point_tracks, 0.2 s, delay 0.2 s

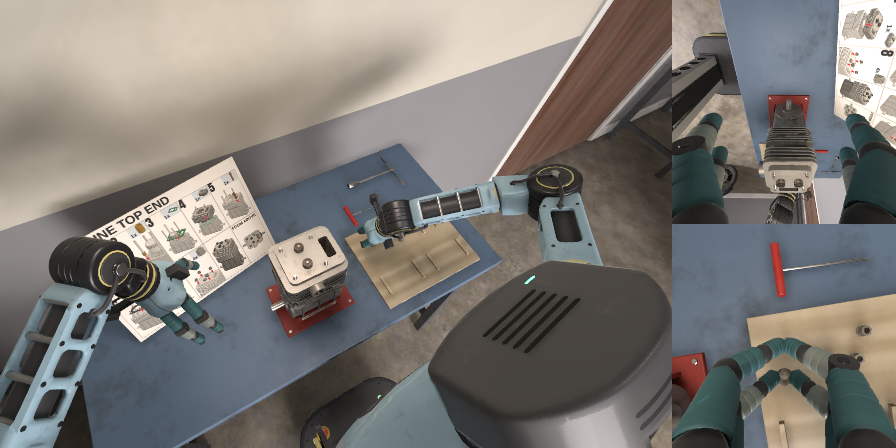R 101 35 998, -17 23 96, 94 -26 23, 0, tips 19 -5 130, 19 6 130, -19 12 131, -19 -12 131. L -252 137 633, 22 39 89, -49 -75 45, 112, tips 19 66 131, 19 -66 131, -19 -66 131, -19 66 131. Base. Camera 923, 6 -54 -84
0: (383.5, 226.1, 0.883)
1: (367.3, 236.2, 0.996)
2: (373.7, 234.3, 1.000)
3: (0.019, -0.005, 0.130)
4: (0.019, 0.006, 0.130)
5: (-0.019, 0.012, 0.131)
6: (-0.019, -0.012, 0.131)
10: (148.9, 283.3, 0.525)
11: (184.2, 269.7, 0.662)
12: (206.9, 331.9, 0.603)
13: (0.019, 0.066, 0.131)
14: (0.019, -0.066, 0.131)
15: (-0.019, -0.066, 0.131)
16: (-0.019, 0.066, 0.131)
base: (0.000, 0.000, 0.000)

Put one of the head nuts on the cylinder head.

0: (374.1, 207.6, 0.770)
1: (356.2, 221.9, 0.882)
2: (363.3, 219.4, 0.887)
3: (0.019, 0.000, 0.128)
4: (0.019, -0.004, 0.125)
5: (-0.019, -0.001, 0.125)
6: (-0.019, 0.002, 0.125)
10: (148.8, 283.5, 0.525)
11: (184.1, 269.8, 0.662)
12: (206.8, 332.0, 0.603)
14: (0.019, -0.065, 0.131)
